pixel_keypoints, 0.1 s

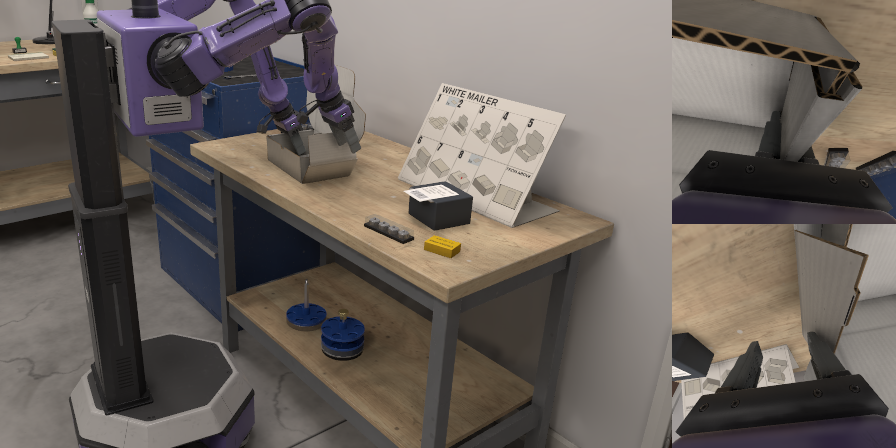R 34 -220 1856, 35 75 56, -48 -37 80, 64. L -117 -237 2145, 34 76 55, -48 -36 80, 13. Base. Camera 670, 2 -92 -40

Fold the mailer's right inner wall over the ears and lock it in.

R490323520510385527494365525 L448342501461388499465391503 B500500500
